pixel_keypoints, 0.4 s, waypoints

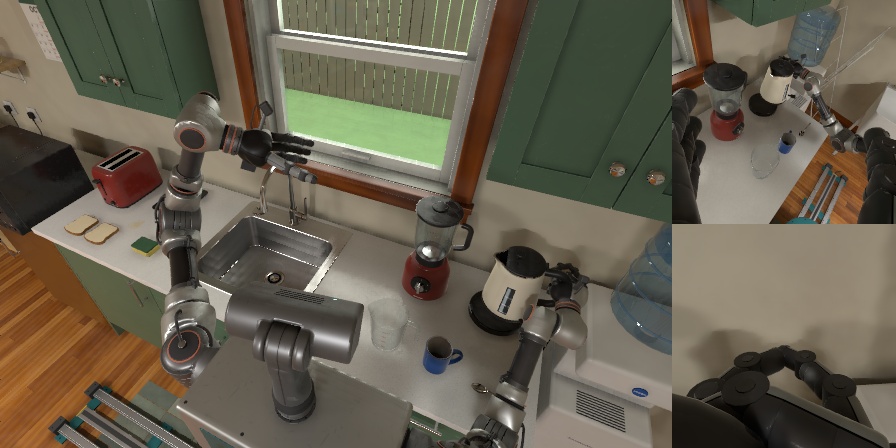R 693 131 1134, 43 -62 66, 90 29 -32, 0, tips 0 -8 141, 23 -40 39, 0 0 148, -23 -39 41. L -64 -132 831, 92 25 31, 14 52 -84, 126, tips 0 76 145, 23 -74 147, 0 -74 147, -23 -74 147. Base. Camera 1128, -1 -75 -66

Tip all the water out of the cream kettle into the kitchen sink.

R735628419732577427740581426t500526487i500550482m500490374r500550477 L415384497472431497467391497 B500499500
